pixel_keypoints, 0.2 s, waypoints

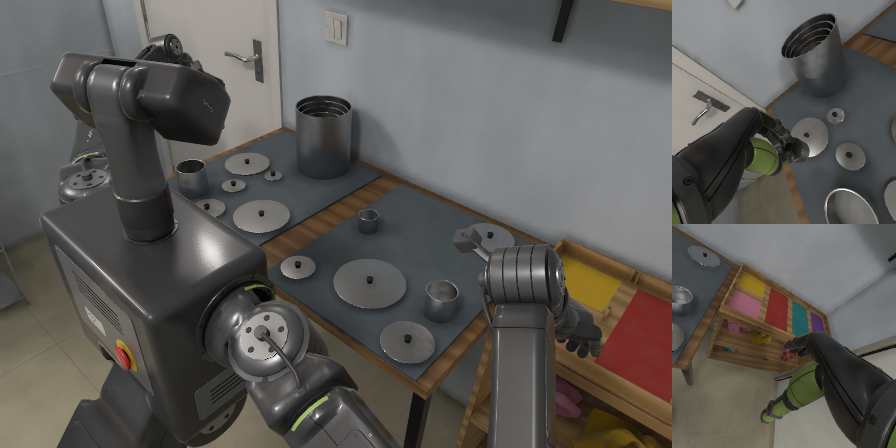R 269 176 688, -2 81 59, 86 -28 42, 96, tips 15 -12 123, 21 106 124, 4 106 125, -13 107 122, -28 104 102. L -339 -309 1430, -1 81 58, -69 41 -60, 0, tips 15 -38 124, 25 -61 126, 6 -46 123, -10 -43 56, -22 -42 51. Base. Camera 1611, 2 -81 -59

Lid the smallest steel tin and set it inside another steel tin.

R724596500668719501727669501 L391265496394329498397327495t504485495i497513496m500503498r500500500l501501501 B500500500
